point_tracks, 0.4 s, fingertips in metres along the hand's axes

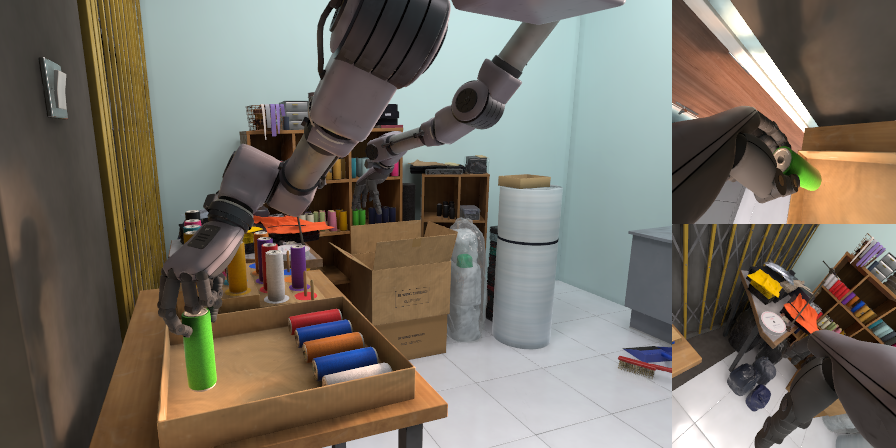R 98 -50 1383, 2 98 20, -55 -16 82, 96, tips 15 -12 123, 26 105 124, 5 106 125, -16 106 122, -40 102 103. L -196 134 615, 2 98 20, 58 -17 79, 32, tips 15 -22 124, 22 -69 125, 5 -69 125, -11 -40 63, -27 -38 57. Base. Camera 420, -2 -98 -20
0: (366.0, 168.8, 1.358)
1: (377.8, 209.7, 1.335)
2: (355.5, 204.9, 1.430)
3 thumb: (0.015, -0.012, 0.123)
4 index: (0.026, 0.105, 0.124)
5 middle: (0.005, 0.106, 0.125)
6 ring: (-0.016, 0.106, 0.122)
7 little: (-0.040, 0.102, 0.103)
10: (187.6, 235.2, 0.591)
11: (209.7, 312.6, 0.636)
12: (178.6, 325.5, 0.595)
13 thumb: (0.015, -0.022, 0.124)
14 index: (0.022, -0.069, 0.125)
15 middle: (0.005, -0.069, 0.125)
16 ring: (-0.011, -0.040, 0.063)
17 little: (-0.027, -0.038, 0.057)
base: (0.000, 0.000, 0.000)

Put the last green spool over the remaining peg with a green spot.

0: (366.0, 168.7, 1.359)
1: (377.9, 209.5, 1.335)
2: (355.5, 204.7, 1.431)
10: (212.4, 183.9, 0.653)
11: (229.1, 259.1, 0.690)
12: (207.5, 264.2, 0.665)
13 thumb: (0.016, -0.039, 0.120)
14 index: (0.021, -0.060, 0.123)
15 middle: (0.005, -0.061, 0.123)
16 ring: (-0.011, -0.040, 0.059)
17 little: (-0.027, -0.038, 0.054)
